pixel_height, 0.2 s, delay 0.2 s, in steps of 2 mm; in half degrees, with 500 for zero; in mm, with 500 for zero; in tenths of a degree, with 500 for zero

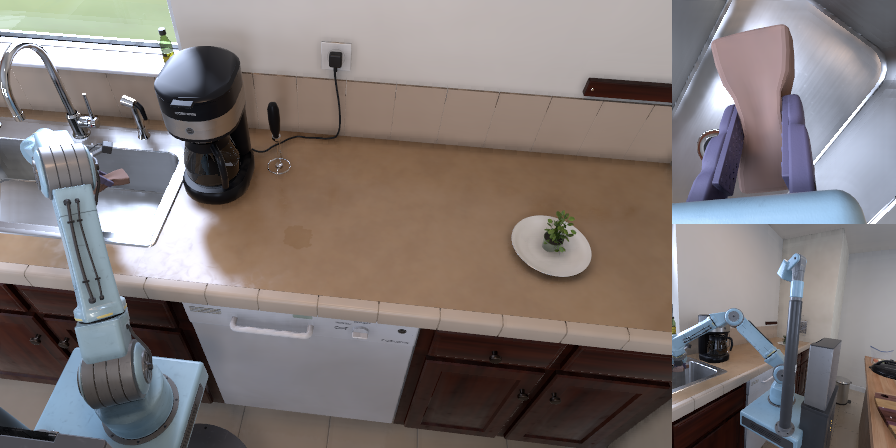R -616 985 987, 42 86 30, 62 -3 -79, 28. Base. Camera 1945, 1 76 65, 100 -1 0

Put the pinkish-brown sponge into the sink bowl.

R116196434500500502499 B500500500
